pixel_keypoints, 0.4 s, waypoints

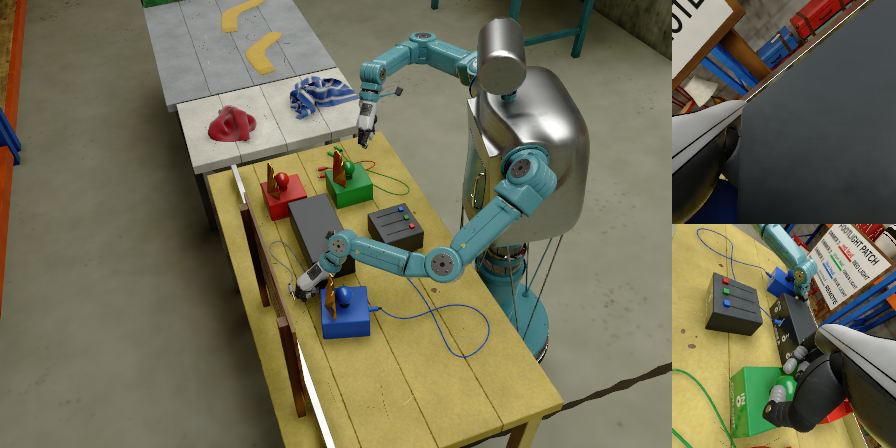R 104 -259 1893, 6 70 71, -36 68 -64, 11, tips 18 28 106, 17 65 108, 6 44 74. L -71 213 1713, 4 68 73, 88 -37 30, 0, tips 18 -37 105, 19 -54 107, 6 -43 72. Base. Camera 2159, -6 -70 -71

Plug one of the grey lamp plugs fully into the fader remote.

R530333500531376498529382502t499500501i500500500m500500500 L475573496481609496475614495t501494497i501505497m500500495 B500500500
